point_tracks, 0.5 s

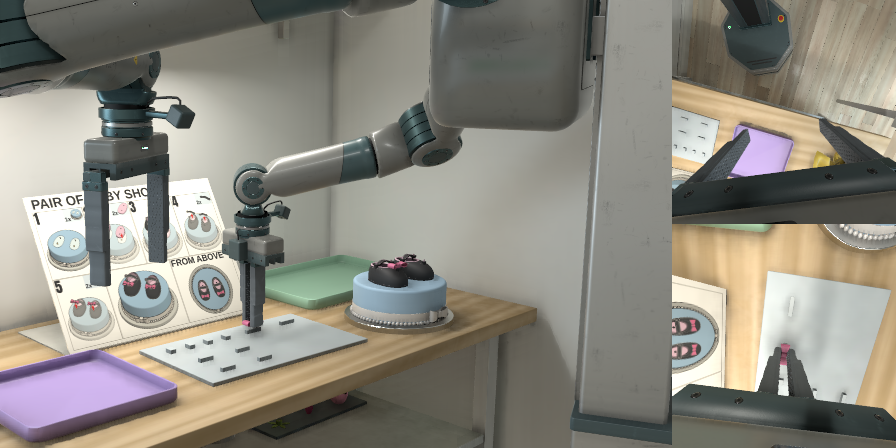R -158 179 1781, -2 98 21, 70 17 -70, 12. L -265 52 1213, -2 98 19, -33 17 -93, 128. Base. Camera 549, 2 -98 -19
0: (251.6, 256.2, 1.756)
1: (246.3, 315.5, 1.792)
2: (257.1, 319.6, 1.770)
10: (127.4, 170.8, 1.190)
11: (97.3, 275.8, 1.144)
12: (158.6, 251.7, 1.281)
base: (0.000, 0.000, 0.000)

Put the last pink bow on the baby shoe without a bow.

0: (251.8, 241.3, 1.750)
1: (247.1, 301.4, 1.785)
2: (256.5, 304.7, 1.766)
10: (127.5, 170.7, 1.190)
11: (97.5, 275.7, 1.144)
12: (158.7, 251.5, 1.281)
